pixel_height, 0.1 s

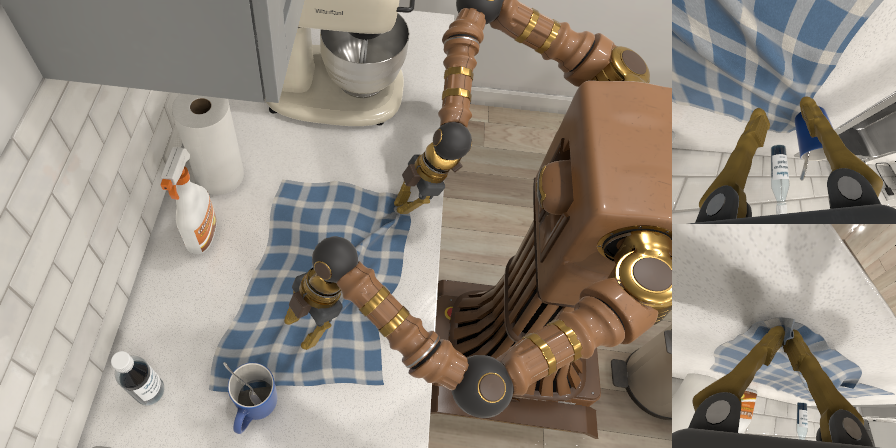R 151 1094 701, -36 93 -10, 27 0 -96, 2. L -58 1030 394, -29 94 -19, 56 0 -83, 41. Camera 1118, 0 86 51, 100 0 0

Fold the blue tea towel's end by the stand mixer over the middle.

R402204024500500500503 L297323084500501500500
